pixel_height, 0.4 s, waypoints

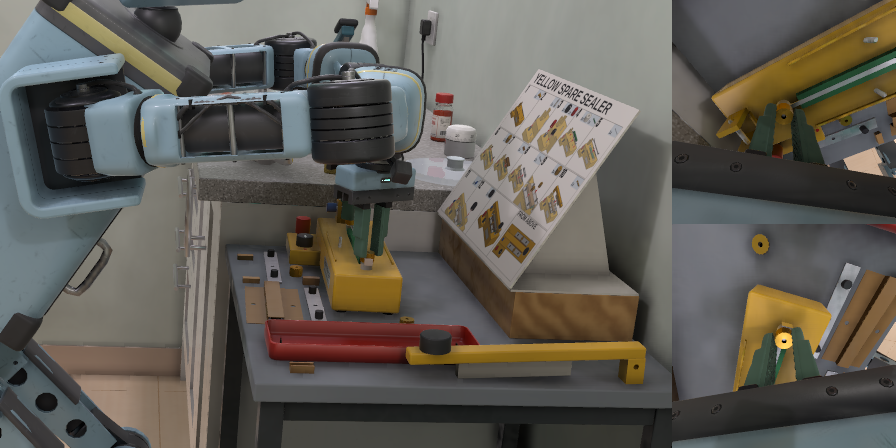R 86 443 1572, 0 100 0, -82 0 -57, 19. L 67 443 1781, 1 100 0, -56 0 -83, 19. Base. Camera 536, 2 25 97, 100 -9 0

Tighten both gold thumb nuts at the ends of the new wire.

R368246094499441500511 L352210093500441500515 B500500500
